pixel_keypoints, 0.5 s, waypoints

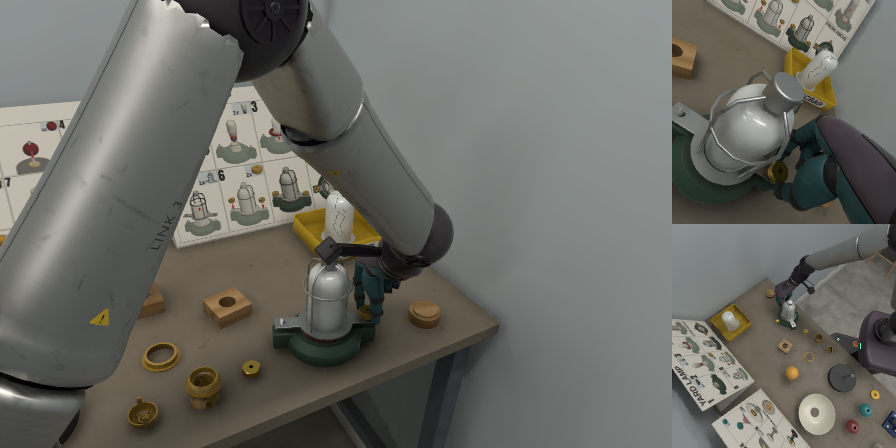R 49 131 774, -6 86 50, -18 -51 84, 8, tips 7 29 125, 23 61 126, 7 44 70, -10 41 62, -21 40 57. Camera 558, 6 -86 -50

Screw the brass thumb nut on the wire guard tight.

R538527500534635496529614504t508494500i493506500m500500500r500500499l500500500
